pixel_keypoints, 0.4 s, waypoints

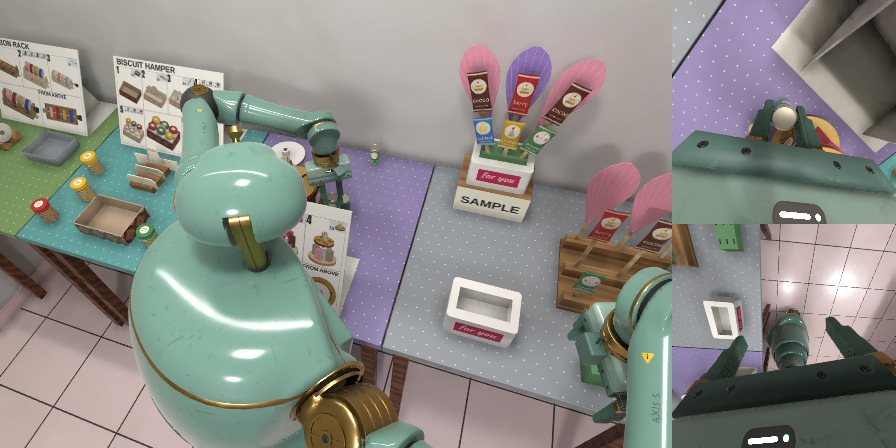R 372 220 648, 6 61 79, -3 79 -61, 110. L -8 -62 1182, 12 78 61, -98 20 -6, 30. Base. Camera 1049, -6 -61 -79

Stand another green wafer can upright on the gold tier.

R788673500737659500766791500 L460370505459432505474428505 B500500499
